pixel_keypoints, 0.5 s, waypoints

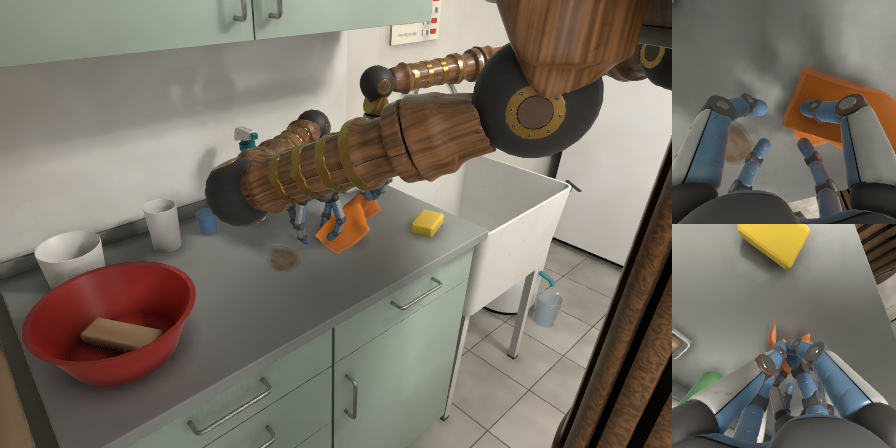R 96 -87 1246, -1 87 49, -68 36 -64, 0, tips 0 -6 182, 11 3 180, 2 14 181, -12 1 182. L -55 16 1247, 0 87 49, 49 -43 76, 71, tips 0 45 179, 45 0 179, 0 -45 179, -44 0 179. Camera 664, 1 -87 -49

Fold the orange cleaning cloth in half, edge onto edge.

R537386500536449498533451502t500519490i476497485m499475485r526500483 L479457509489505510470529507t500500500i500500500m500500500r500500500
